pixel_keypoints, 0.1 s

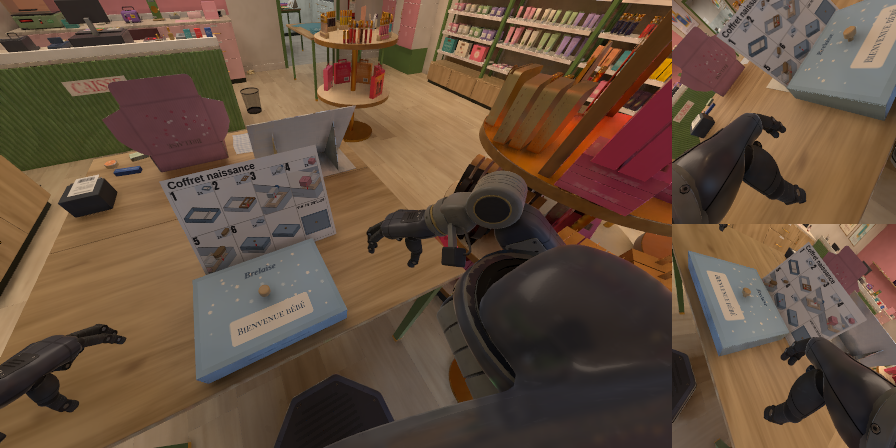R 127 69 509, 0 66 75, -88 -36 32, 75, tips 15 1 125, 23 92 126, 6 91 125, -10 40 66, -22 39 60. L -457 276 424, 0 66 75, -9 75 -65, 91, tips 15 6 124, 24 -100 125, 6 -99 125, -10 -40 66, -22 -39 59. Base. Head -26 49. Camera 616, 0 -66 -75

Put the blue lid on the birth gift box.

R571489508577555507541530505t500500500i500499500m500500500r500500500l500500500 L195695501233774496282666505t500500500m500500500r500500500l501500499 B500500500
